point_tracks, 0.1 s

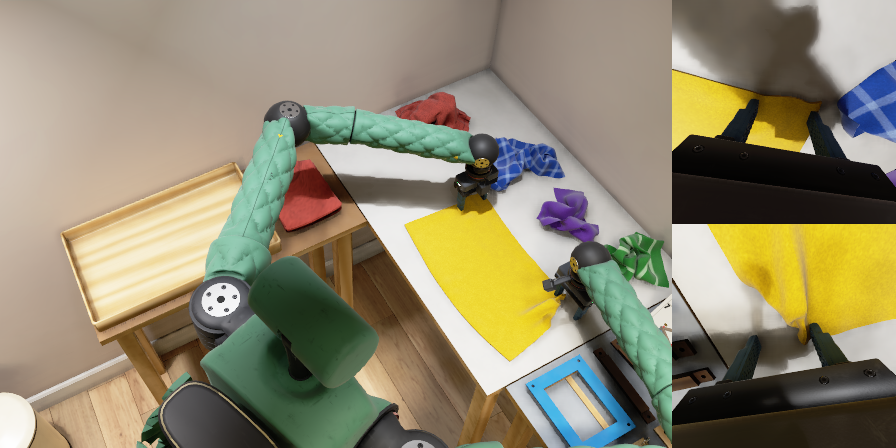R 585 201 1792, 3 57 82, -46 -72 51, 66. L 381 -66 1990, 4 58 81, 88 -40 24, 66. Base. Camera 1620, -4 -57 -82
0: (579.6, 278.8, 1.693)
1: (578.3, 316.2, 1.770)
2: (556.9, 289.5, 1.814)
10: (476.5, 171.9, 1.892)
11: (483.9, 193.4, 2.000)
12: (458.2, 205.3, 1.979)
base: (0.000, 0.000, 0.000)

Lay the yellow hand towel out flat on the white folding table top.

0: (581.9, 275.1, 1.681)
1: (580.7, 313.1, 1.757)
2: (559.1, 286.5, 1.802)
10: (477.7, 168.1, 1.880)
11: (485.1, 189.9, 1.988)
12: (459.3, 201.9, 1.968)
